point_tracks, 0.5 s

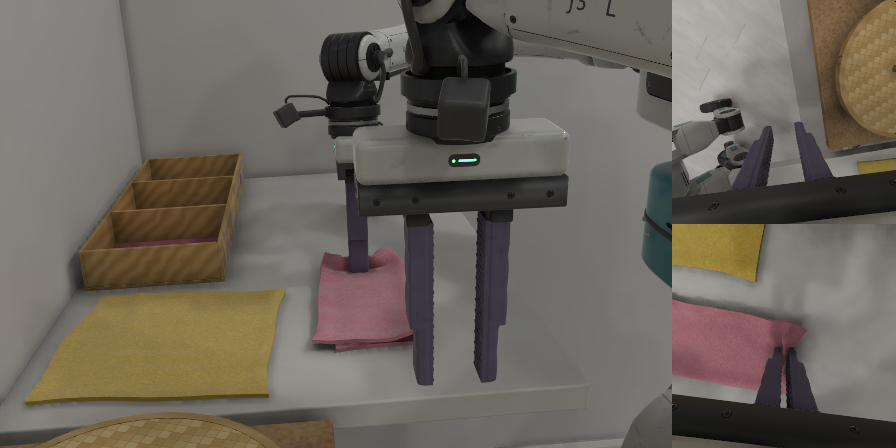R 30 49 920, 5 97 22, -2 -22 98, 7. L 83 96 495, 5 94 34, -100 5 -1, 32. Base. Camera 373, -5 -94 -34
0: (354.1, 169.2, 0.893)
1: (358.2, 263.0, 0.906)
2: (357.2, 257.4, 0.933)
10: (455.3, 197.3, 0.455)
11: (416.6, 361.6, 0.495)
12: (490.0, 357.7, 0.495)
base: (0.000, 0.000, 0.000)

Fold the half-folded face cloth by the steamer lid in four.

0: (353.7, 146.1, 0.859)
1: (357.7, 242.6, 0.880)
2: (357.0, 238.1, 0.899)
10: (454.5, 197.3, 0.455)
11: (415.9, 361.6, 0.495)
12: (489.4, 357.7, 0.495)
